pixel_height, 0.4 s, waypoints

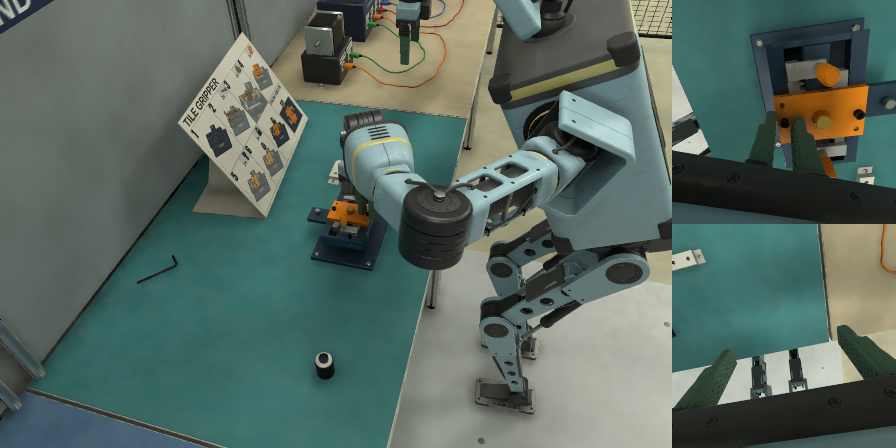R 137 625 1226, 0 100 0, 30 0 96, 110. L 12 790 830, 0 100 0, -79 0 62, 17. Base. Camera 880, -5 70 71, 100 7 0

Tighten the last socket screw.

R409046256 L366209091500400500500 B500500500
